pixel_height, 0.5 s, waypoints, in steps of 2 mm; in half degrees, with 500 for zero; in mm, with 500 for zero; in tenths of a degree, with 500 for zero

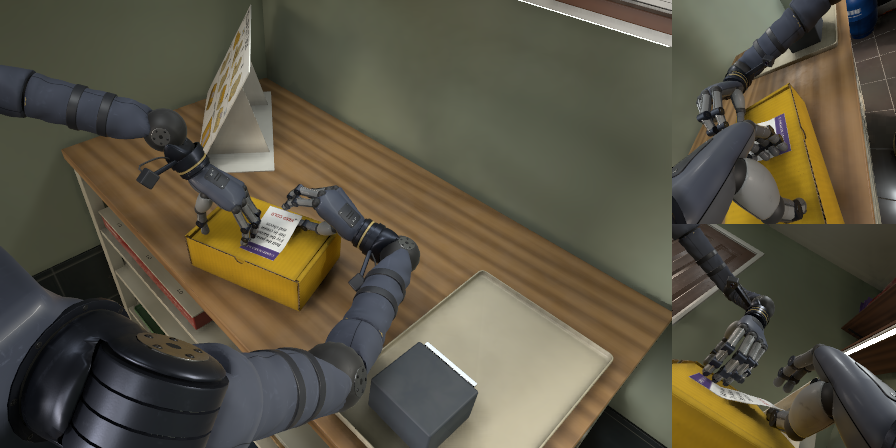R -62 655 786, -78 39 49, -37 -92 15, 26, tips 16 23 124, 24 64 126, 6 64 125, -10 40 63, -21 39 56. L -191 678 743, -6 100 2, -97 -6 24, 65, tips 15 -7 124, 21 -87 125, 4 -87 126, -12 -87 121, -27 -89 109. Base. Camera 1653, 2 66 75, 100 -3 0

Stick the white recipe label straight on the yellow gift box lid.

R307211502500500500501t497502500i500501500m500502500r500500503l501499503 L224233487500500501499t500501500i500500500m500500500r500499500 B500500500
